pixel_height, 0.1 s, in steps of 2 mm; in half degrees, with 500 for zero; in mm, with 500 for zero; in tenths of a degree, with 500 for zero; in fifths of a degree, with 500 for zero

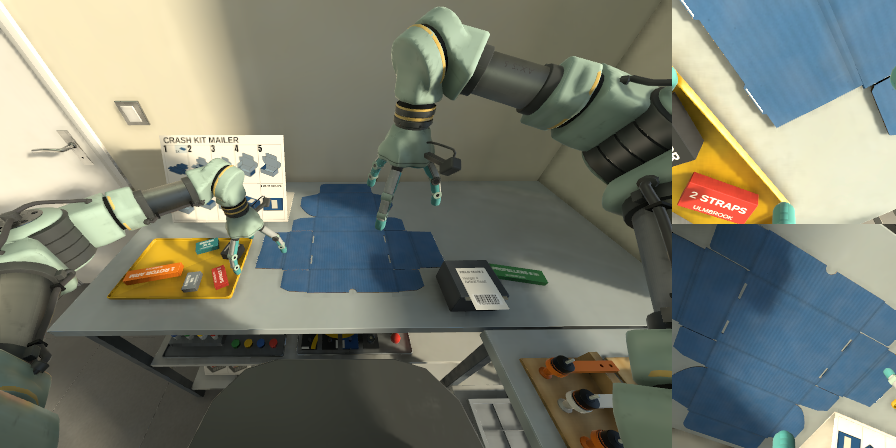R 121 273 374, 0 100 0, -100 0 0, 142, tips 0 -82 147, 71 41 147, -71 41 147. L -229 500 433, 9 100 0, 100 -9 1, 136, tips 0 76 147, 66 -38 146, -66 -38 147. Base. Head 0 42. Camera 1408, 0 67 74, 100 0 0

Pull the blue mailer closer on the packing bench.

R394199568500500500500 L256251452500500500501t500500500i500501500m500500500 B500500500
